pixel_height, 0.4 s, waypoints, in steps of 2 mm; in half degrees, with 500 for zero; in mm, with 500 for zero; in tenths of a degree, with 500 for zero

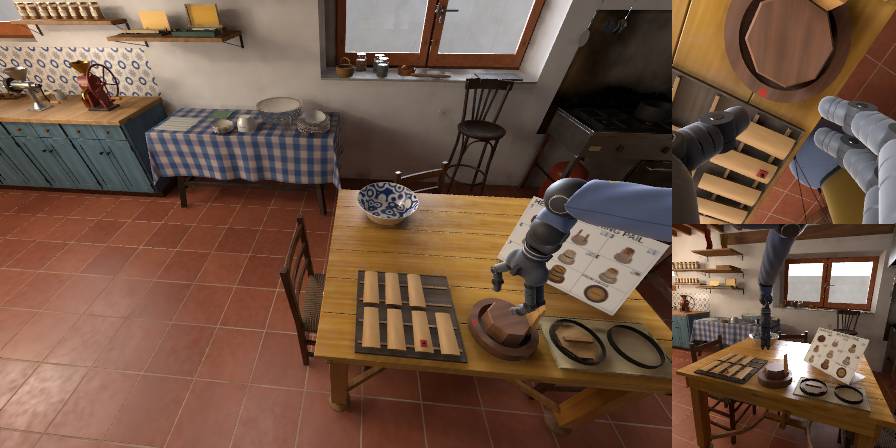R 518 724 482, 1 100 -4, 34 -4 -94, 59, tips 0 -41 177, 15 40 178, -15 40 178. Base. Camera 1743, 0 66 75, 100 1 0

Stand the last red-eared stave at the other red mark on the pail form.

R487299505501562500501t500500500i500500500m500500500 B500500500
